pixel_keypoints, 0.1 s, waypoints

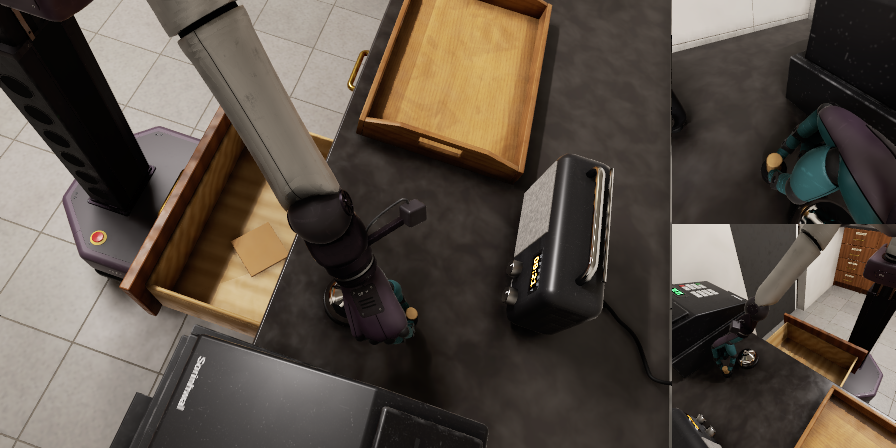R 104 139 690, 42 28 87, 21 90 -39, 6, tips 15 30 124, 16 57 126, 7 44 68, -10 40 61, -20 39 55. Camera 1604, 10 -41 -91

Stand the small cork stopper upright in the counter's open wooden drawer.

R544569403571588415574609417t501512497i502490497m500500496r500501496l500500498
